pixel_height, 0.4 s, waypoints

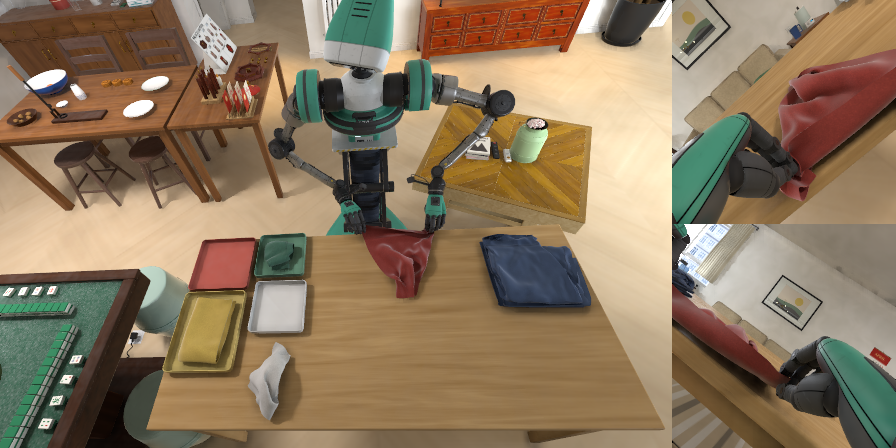R 3 1087 805, 25 67 -70, 23 -75 -63, 0, tips 14 53 122, 21 65 125, 4 65 125, -12 63 121, -27 65 109. L 272 1078 789, -5 95 -30, 17 31 94, 0, tips 14 -47 123, 21 -47 124, 4 -54 126, -13 -47 122, -28 -49 109. Base. Camera 1108, -7 79 61, 100 9 0

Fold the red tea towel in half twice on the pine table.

R361229021t501502499i500498500m500500500r500501500l500500500 L427227030500500500535t501528502i502470503m500479500r500472501l500475500 B500500500
